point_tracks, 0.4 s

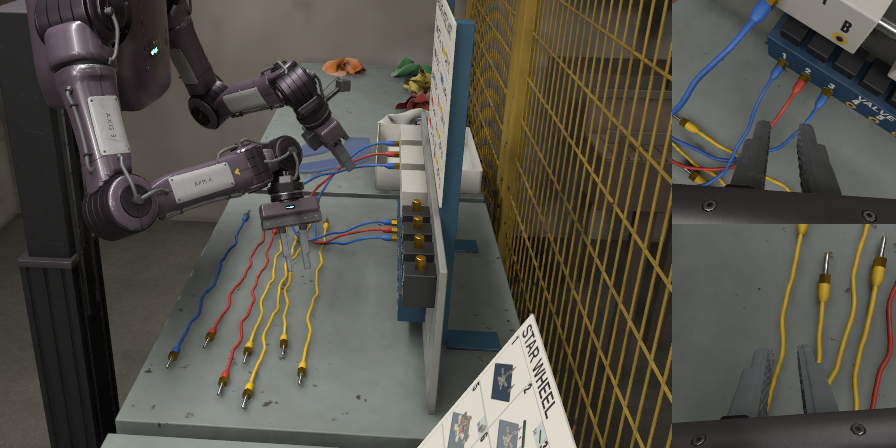R -71 75 1411, 17 98 -5, -97 16 -17, 20. L 22 -131 1601, 48 67 56, 43 38 -82, 20. Base. Camera 771, 2 -91 -42
0: (286.9, 200.4, 1.417)
1: (307.9, 261.3, 1.414)
2: (286.8, 264.9, 1.408)
10: (317.4, 119.6, 1.533)
11: (349.5, 164.7, 1.584)
12: (341.2, 158.7, 1.617)
base: (0.000, 0.000, 0.000)

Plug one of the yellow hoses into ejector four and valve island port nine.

0: (289.7, 233.2, 1.377)
1: (298.1, 299.1, 1.360)
2: (276.0, 298.4, 1.361)
10: (309.7, 128.1, 1.516)
11: (342.1, 173.4, 1.568)
12: (333.7, 167.3, 1.601)
